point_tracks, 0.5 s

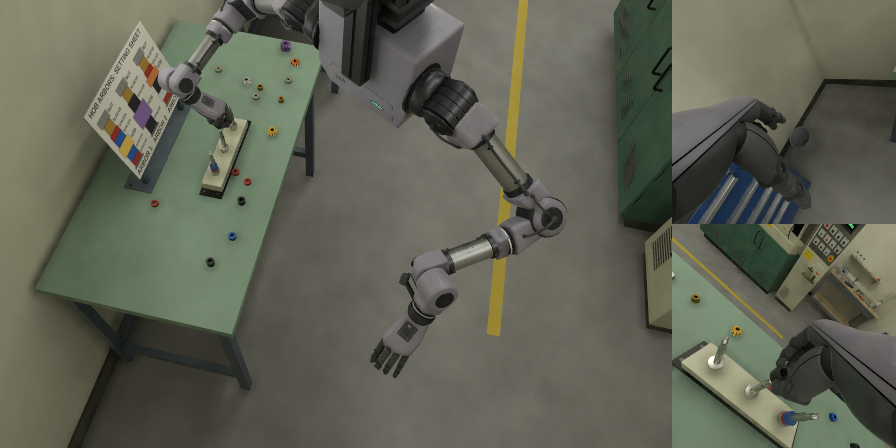R -388 -336 1891, -3 50 87, 100 9 -2, 18, tips 15 31 124, 22 64 125, 5 64 125, -12 42 56, -28 40 51. L 138 299 1415, -3 50 87, 69 -62 38, 96, tips 15 12 123, 26 -105 124, 5 -106 125, -16 -106 122, -40 -102 103. Base. Camera 1677, 3 -50 -87
0: (211.6, 96.0, 1.787)
1: (211.5, 120.6, 1.891)
2: (223.1, 121.6, 1.891)
3: (0.015, 0.031, 0.124)
4: (0.022, 0.064, 0.125)
5: (0.005, 0.064, 0.125)
6: (-0.012, 0.042, 0.056)
7: (-0.028, 0.040, 0.051)
10: (397.2, 327.9, 1.311)
11: (406.2, 328.2, 1.437)
12: (375.5, 361.1, 1.393)
13: (0.015, 0.012, 0.123)
14: (0.026, -0.105, 0.124)
15: (0.005, -0.106, 0.125)
16: (-0.016, -0.106, 0.122)
17: (-0.040, -0.102, 0.103)
base: (0.000, 0.000, 0.000)

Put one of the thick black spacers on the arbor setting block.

0: (212.9, 101.8, 1.810)
1: (215.0, 126.1, 1.914)
2: (221.9, 126.7, 1.914)
3: (0.017, 0.046, 0.120)
4: (0.021, 0.056, 0.123)
5: (0.005, 0.057, 0.122)
6: (-0.012, 0.043, 0.056)
7: (-0.027, 0.040, 0.051)
